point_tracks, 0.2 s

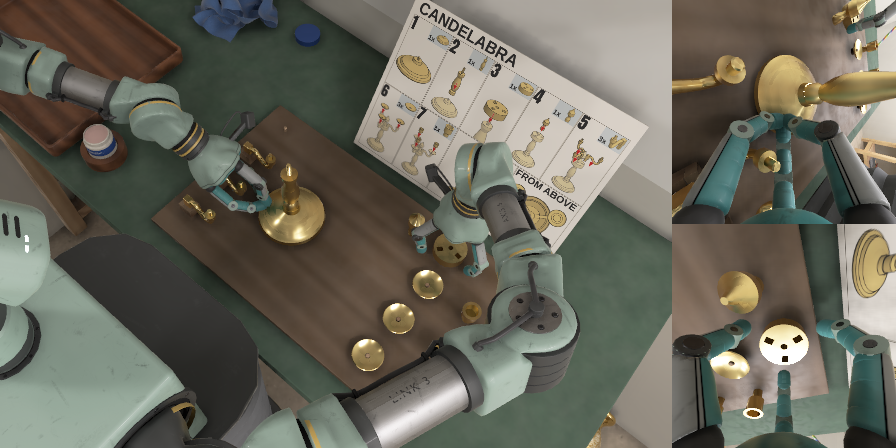R 198 38 1091, -3 47 88, 100 -2 5, 83, tips 0 -50 147, 43 25 147, -43 25 146. L -129 -42 1115, 65 56 51, 67 -11 -74, 0, tips 0 5 146, 5 -3 146, -5 -4 146. Base. Camera 1011, 3 -47 -88
0: (465.4, 211.1, 0.985)
1: (420.7, 245.8, 1.089)
2: (479.9, 244.6, 1.094)
3: (0.000, -0.050, 0.147)
4: (0.043, 0.025, 0.147)
5: (-0.043, 0.025, 0.146)
10: (210.2, 157.3, 1.054)
11: (265.0, 198.5, 1.107)
12: (258.4, 200.0, 1.122)
13: (0.000, 0.005, 0.146)
14: (0.005, -0.003, 0.146)
15: (-0.005, -0.004, 0.146)
base: (0.000, 0.000, 0.000)

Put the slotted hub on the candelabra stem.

0: (464.2, 213.6, 0.993)
1: (420.0, 247.7, 1.096)
2: (478.8, 246.5, 1.101)
3: (0.000, -0.050, 0.146)
4: (0.042, 0.025, 0.146)
5: (-0.042, 0.025, 0.146)
10: (210.6, 157.7, 1.055)
11: (272.7, 197.2, 1.092)
12: (251.6, 202.2, 1.139)
13: (0.000, -0.024, 0.124)
14: (-0.029, 0.016, 0.111)
15: (0.029, 0.016, 0.111)
